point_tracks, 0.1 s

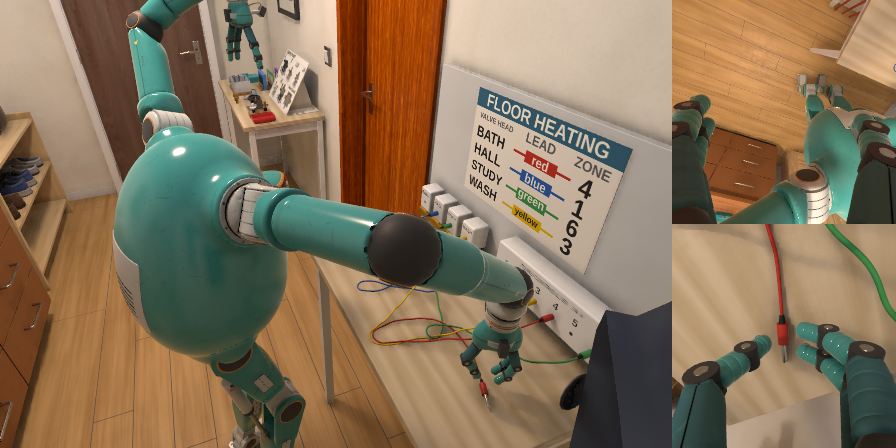R 307 303 861, 3 83 55, 100 1 -6, 22, tips 0 -20 145, 12 19 147, -12 19 147. L -256 -468 1204, 3 83 55, 63 41 -66, 126, tips 0 75 145, 12 -74 147, -12 -74 147. Base. Camera 786, -3 -83 -55
0: (497.2, 331.2, 0.794)
1: (475.7, 371.8, 0.862)
2: (496.8, 372.3, 0.859)
3: (0.000, -0.020, 0.145)
4: (0.012, 0.019, 0.147)
5: (-0.012, 0.019, 0.147)
10: (238.4, 11.6, 1.137)
11: (258.2, 62.6, 1.156)
12: (232.9, 54.5, 1.251)
13: (0.000, 0.075, 0.145)
14: (0.012, -0.074, 0.147)
15: (-0.012, -0.074, 0.147)
base: (0.000, 0.000, 0.000)

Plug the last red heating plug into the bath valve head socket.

0: (493.7, 340.0, 0.810)
1: (472.9, 379.2, 0.877)
2: (493.6, 379.7, 0.875)
4: (0.012, 0.019, 0.146)
10: (238.6, 11.6, 1.137)
11: (258.4, 62.6, 1.156)
12: (233.0, 54.5, 1.251)
